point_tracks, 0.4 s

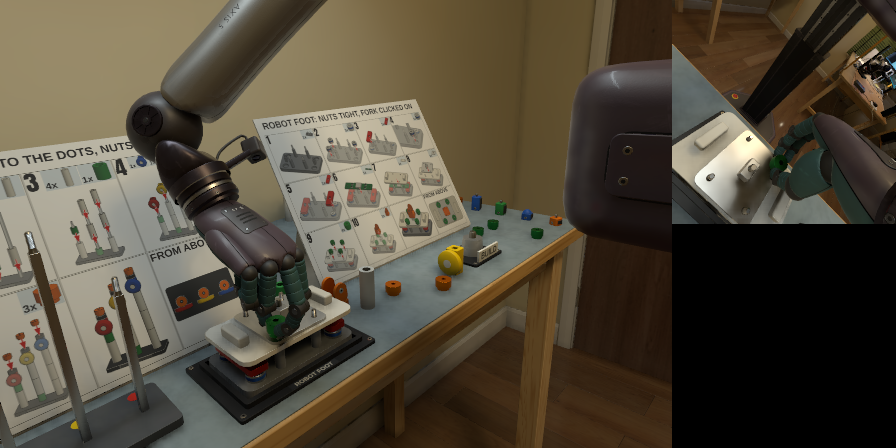R -67 104 497, 6 95 31, 84 13 -53, 14, tips 16 32 124, 23 61 125, 6 61 125, -10 43 56, -22 41 51. Base. Camera 329, -6 -95 -31
0: (262.7, 213.7, 0.460)
1: (262.6, 314.4, 0.506)
2: (286.3, 321.8, 0.488)
3: (0.016, 0.032, 0.124)
4: (0.023, 0.061, 0.125)
5: (0.006, 0.061, 0.125)
6: (-0.010, 0.043, 0.056)
7: (-0.022, 0.041, 0.051)
base: (0.000, 0.000, 0.000)

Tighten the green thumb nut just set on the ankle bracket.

0: (261.6, 210.5, 0.459)
1: (259.3, 312.2, 0.505)
2: (288.4, 318.3, 0.488)
3: (0.016, 0.029, 0.124)
4: (0.023, 0.064, 0.125)
5: (0.007, 0.064, 0.125)
7: (-0.021, 0.041, 0.051)
